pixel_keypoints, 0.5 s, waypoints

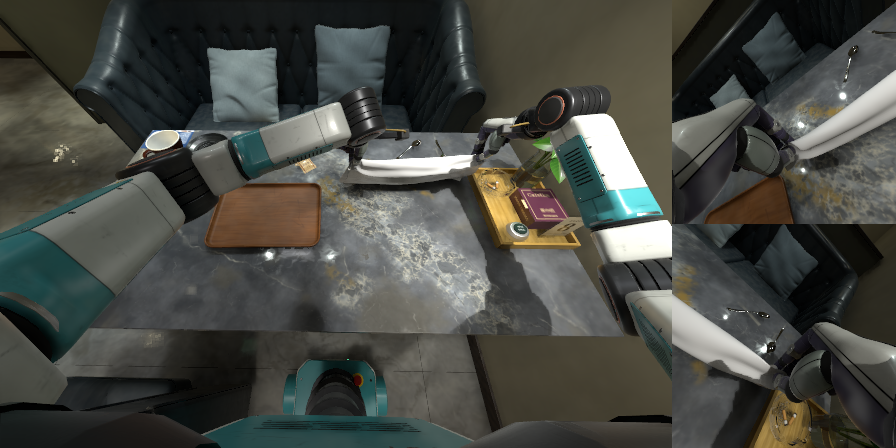R 393 -189 616, 0 54 84, -6 -84 53, 0, tips 16 40 121, 23 56 121, 6 55 123, -8 29 64, -17 31 57. L 50 -170 604, 0 53 85, 7 85 -53, 0, tips 18 -43 120, 24 -56 122, 6 -53 122, -8 -29 64, -17 -31 57. Camera 563, 0 -53 -85

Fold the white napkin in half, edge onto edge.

R665329521639395518636388517t501512496i499494498m500494497r500500499l501500501 L520338521517402517516396517t499491497i498507498m500506497r500500499l501500501
